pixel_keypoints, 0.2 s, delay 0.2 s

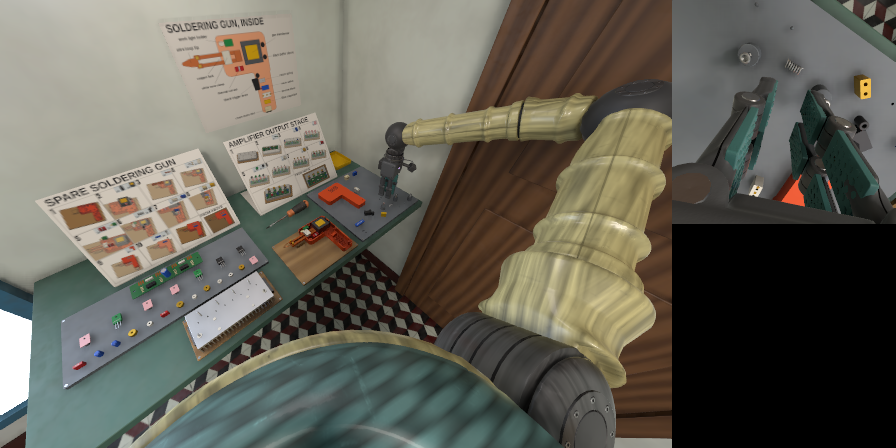R 208 -136 918, 0 69 73, -57 59 -56, 24. Base. Head -27 47. Camera 1455, 0 -68 -73

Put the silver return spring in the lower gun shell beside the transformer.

R555415511552448510547456510 B500500500 E501500
